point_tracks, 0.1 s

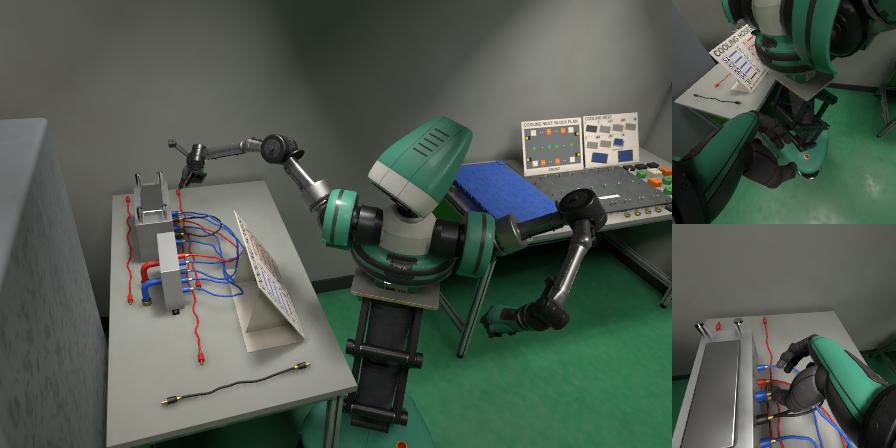R -584 -152 1915, -55 71 43, 14 -43 89, 29, tips 15 25 124, 23 69 126, 6 68 125, -10 40 66, -21 39 60. L 445 281 1343, 20 60 77, 87 26 -43, 29, tips 15 -25 124, 24 -69 125, 7 -68 125, -10 -40 66, -21 -39 60. Base. Camera 2093, 8 -82 -56
0: (195.8, 159.0, 1.863)
1: (179.7, 185.5, 1.894)
2: (185.0, 180.9, 1.937)
3: (0.015, 0.025, 0.124)
4: (0.023, 0.069, 0.126)
5: (0.006, 0.068, 0.125)
6: (-0.010, 0.040, 0.066)
7: (-0.021, 0.039, 0.060)
10: (503.6, 306.6, 1.250)
11: (509.9, 331.0, 1.332)
12: (491.6, 324.6, 1.353)
13: (0.015, -0.025, 0.124)
14: (0.024, -0.069, 0.125)
15: (0.007, -0.068, 0.125)
16: (-0.010, -0.040, 0.066)
17: (-0.021, -0.039, 0.060)
base: (0.000, 0.000, 0.000)

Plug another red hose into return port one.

0: (195.8, 159.1, 1.864)
1: (179.7, 185.5, 1.894)
2: (185.0, 180.9, 1.937)
4: (0.023, 0.068, 0.126)
6: (-0.010, 0.040, 0.065)
7: (-0.021, 0.040, 0.060)
10: (503.6, 306.7, 1.250)
11: (510.1, 331.1, 1.332)
12: (491.6, 324.6, 1.353)
15: (0.007, -0.069, 0.125)
17: (-0.021, -0.040, 0.059)
base: (-0.010, -0.004, 0.017)
